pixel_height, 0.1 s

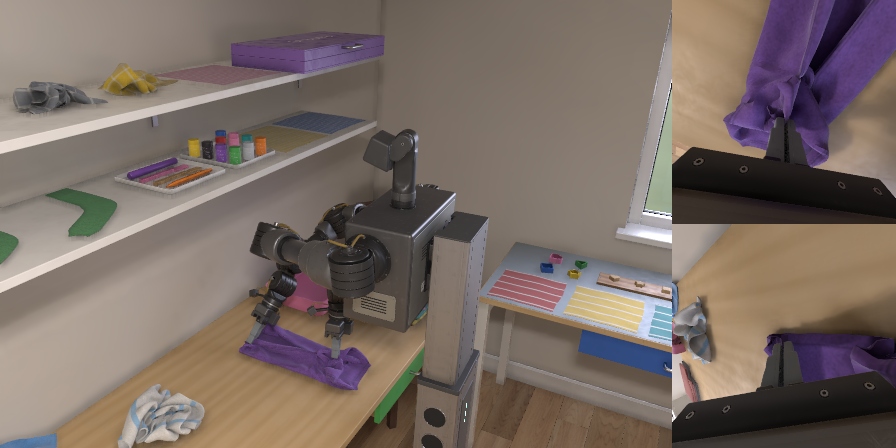R -259 1122 1708, -47 78 -41, 26 57 78, 3. L 16 1092 1595, -6 99 -12, 32 13 94, 3. Base. Camera 1152, 1 38 92, 100 -2 0

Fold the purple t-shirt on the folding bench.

R250339029500500500498 L334355049502500499499 B500500500
